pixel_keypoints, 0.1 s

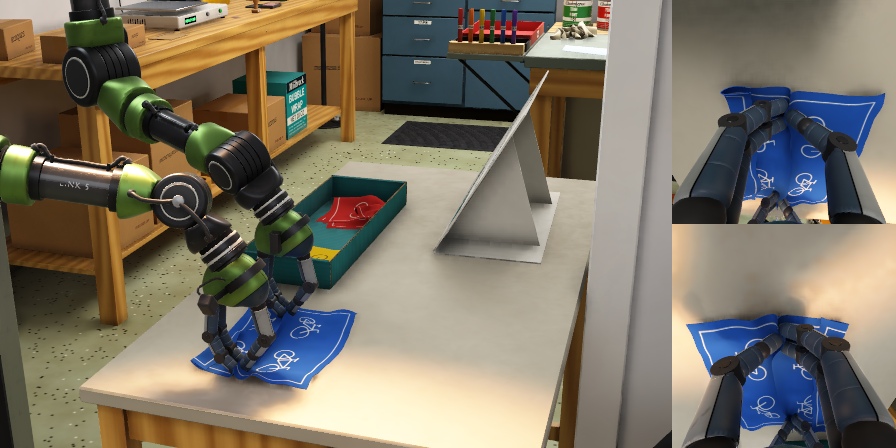R -133 185 1287, 0 94 34, -95 -10 29, 0, tips 0 -10 145, 12 4 146, -12 2 147. L -78 125 1453, 0 94 34, 95 10 -29, 0, tips 0 10 145, 12 -4 146, -12 -3 147. Base. Camera 621, -1 -94 -34

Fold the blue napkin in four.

R398579500409700500395697500t500507497i500495498m500494498 L447509500454618500442615500t500493497i500505498m500506497 B500500500
